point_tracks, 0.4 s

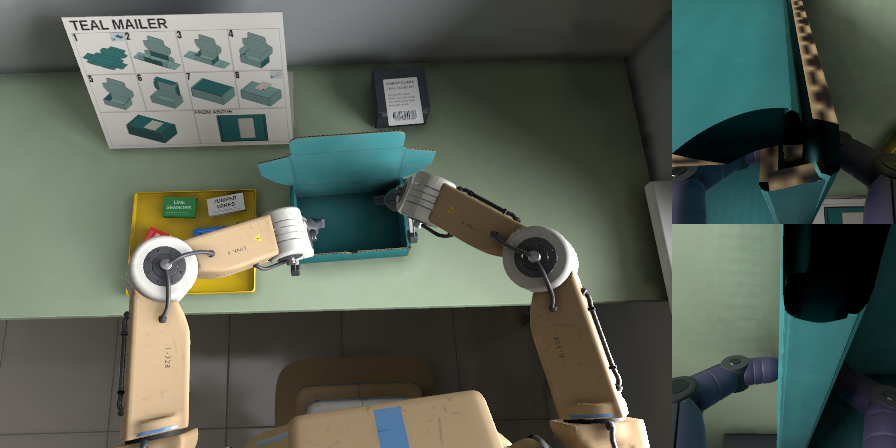R 140 -56 1168, -3 -5 100, -100 6 -3, 5, tips 0 -10 129, 0 12 131. L -85 -5 1153, -3 -16 99, -100 7 -2, 5, tips 0 14 132, 0 -8 126. Base. Camera 1930, 0 -30 -96
0: (407.8, 198.1, 1.048)
1: (404.2, 197.4, 1.168)
2: (392.8, 198.1, 1.168)
3: (0.000, -0.010, 0.129)
4: (0.000, 0.012, 0.131)
10: (293.4, 230.3, 1.034)
11: (290.2, 221.1, 1.152)
12: (301.8, 220.3, 1.153)
13: (0.000, 0.014, 0.132)
14: (0.000, -0.008, 0.126)
base: (0.000, 0.000, 0.000)

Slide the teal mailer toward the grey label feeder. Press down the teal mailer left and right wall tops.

0: (407.0, 198.5, 1.049)
1: (402.2, 197.8, 1.169)
2: (393.2, 198.3, 1.168)
3: (0.000, -0.006, 0.126)
4: (0.000, 0.009, 0.130)
10: (299.0, 244.6, 1.047)
11: (291.8, 218.6, 1.153)
12: (301.2, 218.2, 1.155)
13: (0.000, 0.008, 0.129)
14: (0.000, -0.004, 0.125)
